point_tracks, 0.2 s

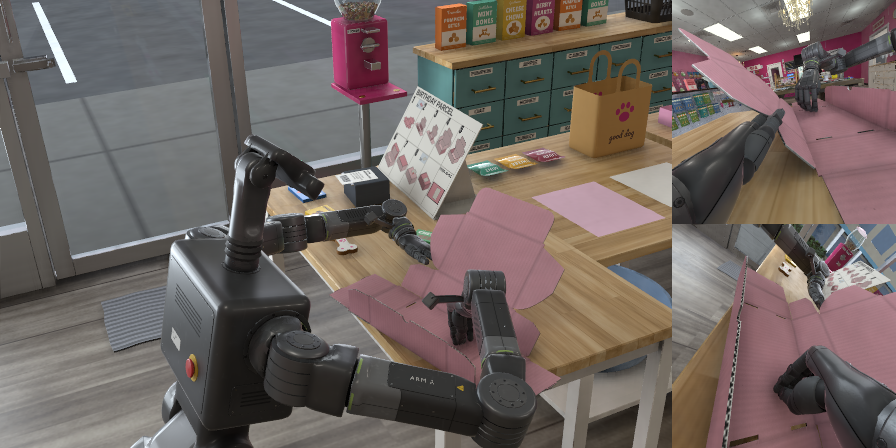R 263 249 1620, 6 88 46, -15 -45 88, 0, tips 12 48 122, 21 48 125, 4 51 125, -12 51 121, -28 53 109. L 206 150 1862, -1 97 -24, -68 17 71, 29, tips 56 -104 74, 28 -142 97, 4 -154 102, -17 -142 101, -40 -123 85. Base. Camera 1738, -5 -89 -45
0: (458.8, 291.8, 1.564)
1: (459.1, 341.8, 1.611)
2: (456.3, 336.3, 1.629)
3: (0.012, 0.048, 0.122)
4: (0.021, 0.048, 0.125)
5: (0.004, 0.051, 0.125)
6: (-0.012, 0.051, 0.121)
7: (-0.028, 0.053, 0.109)
10: (417.9, 236.3, 1.890)
11: (411.0, 284.9, 1.879)
12: (426.1, 282.7, 1.844)
13: (0.056, -0.104, 0.074)
14: (0.028, -0.142, 0.097)
15: (0.004, -0.154, 0.102)
16: (-0.017, -0.142, 0.101)
17: (-0.040, -0.123, 0.085)
base: (0.000, 0.000, 0.000)

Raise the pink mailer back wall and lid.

0: (458.5, 296.9, 1.569)
1: (458.8, 347.0, 1.614)
2: (456.1, 341.6, 1.632)
3: (0.019, 0.073, 0.107)
4: (0.019, 0.032, 0.117)
5: (0.005, 0.043, 0.121)
10: (417.6, 235.4, 1.905)
11: (413.3, 284.0, 1.898)
12: (428.7, 281.5, 1.863)
13: (0.055, -0.105, 0.075)
14: (0.027, -0.143, 0.097)
15: (0.004, -0.153, 0.102)
16: (-0.017, -0.145, 0.097)
